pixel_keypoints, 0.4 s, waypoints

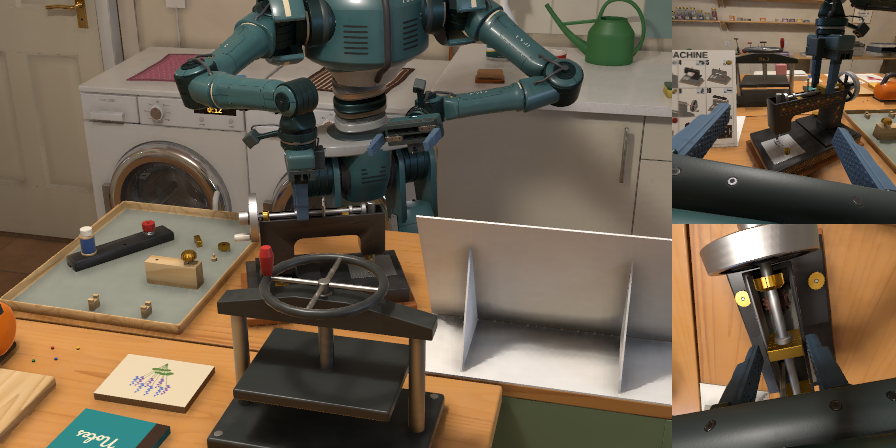R -63 -30 1742, 3 91 42, -12 -41 90, 47. L 127 -154 1909, -37 45 -81, -90 6 44, 110. Base. Camera 888, -3 -91 -42

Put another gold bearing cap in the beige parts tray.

R462382500465478511464469489 L580352500533389500592380500 B500500500
